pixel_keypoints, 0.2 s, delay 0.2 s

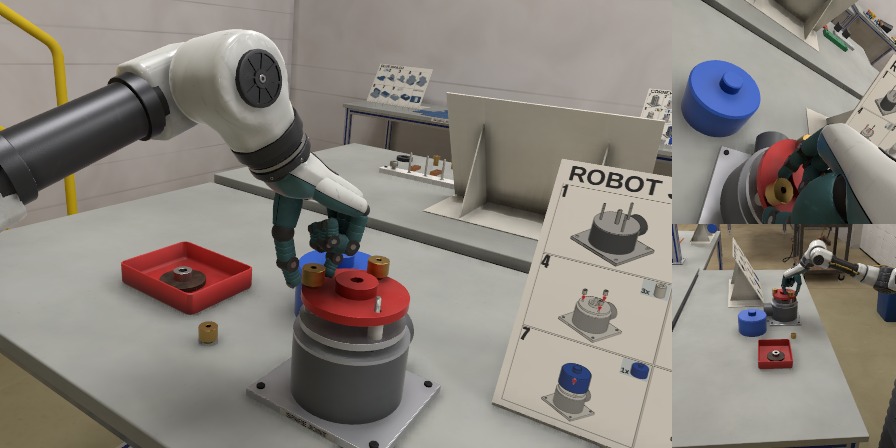R -25 48 570, -8 94 33, 79 -15 60, 17, tips 15 25 125, 16 70 126, 7 43 69, -10 41 61, -22 40 54. Base. Camera 387, 8 -94 -33

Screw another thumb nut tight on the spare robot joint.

R484401500466577487484557511t500499500i499500500m499500505r500499503l500499505 B500500500
